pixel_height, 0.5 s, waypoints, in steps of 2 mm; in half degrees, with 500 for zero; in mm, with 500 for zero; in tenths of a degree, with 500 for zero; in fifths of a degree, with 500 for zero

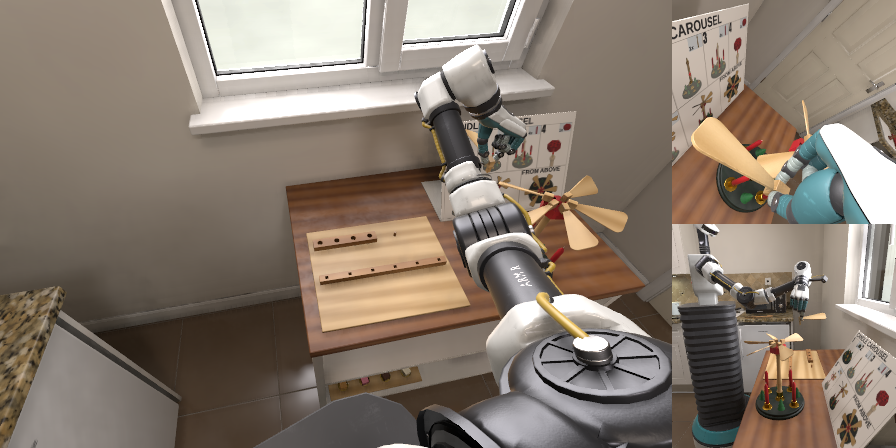R 346 452 591, 4 99 -12, 99 -2 15, 0, tips 15 37 124, 16 59 125, 6 45 63, -10 43 56, -22 42 51. Base. Head -28 49. Camera 1560, 0 75 66, 100 0 0

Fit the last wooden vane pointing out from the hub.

R490157554500500500499t501510497i502490497m500500500r500500500l501499500 B521447392
